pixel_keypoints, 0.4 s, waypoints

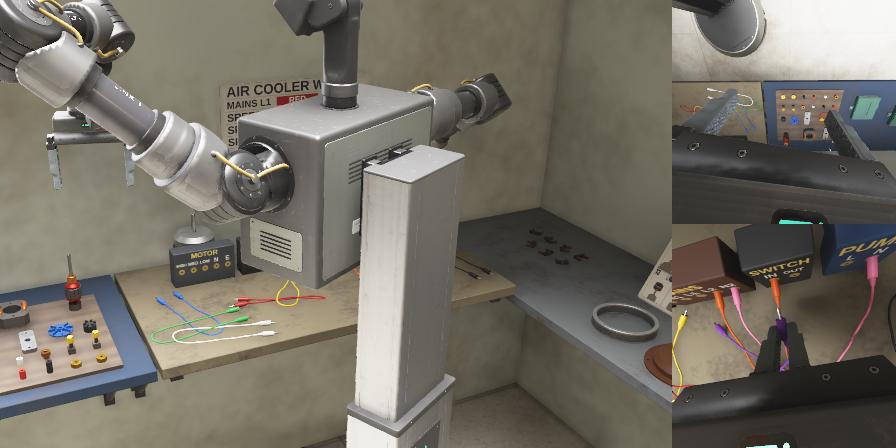R 126 13 2181, -27 73 63, 87 -11 49, 11. L -425 -77 1344, -2 92 39, -97 7 -22, 110. Base. Camera 969, 2 -92 -39

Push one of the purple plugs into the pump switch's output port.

R558479508543523512550522510 L252334500 B500500500
